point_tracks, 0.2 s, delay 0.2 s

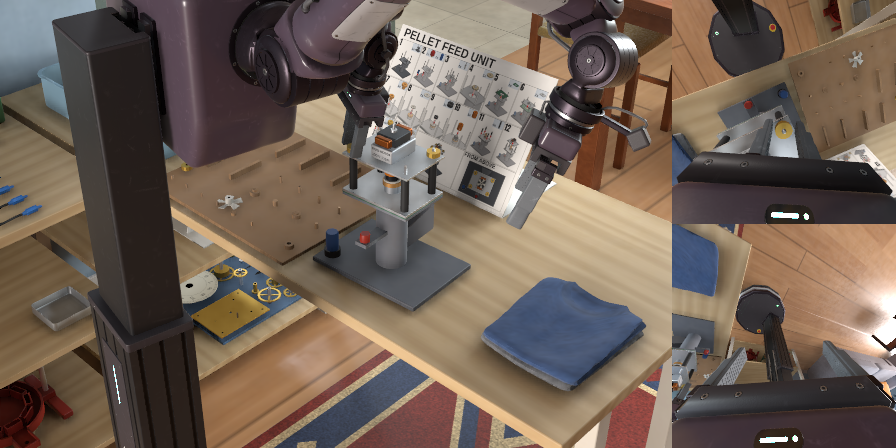R 242 -32 1323, -38 80 46, -25 40 -88, 110. L 29 -143 1834, -16 78 61, -33 -62 71, 32. Base. Camera 1914, -1 -83 -55
0: (566.1, 120.7, 1.267)
1: (525.0, 180.8, 1.380)
2: (516.4, 218.2, 1.265)
10: (362.9, 86.3, 1.760)
11: (346.4, 135.4, 1.852)
12: (356.3, 151.7, 1.815)
base: (0.000, 0.000, 0.000)

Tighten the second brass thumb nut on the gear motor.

0: (567.8, 120.8, 1.269)
1: (526.4, 180.9, 1.382)
2: (518.1, 218.2, 1.266)
10: (364.7, 87.2, 1.764)
11: (340.2, 139.6, 1.843)
12: (366.5, 149.0, 1.832)
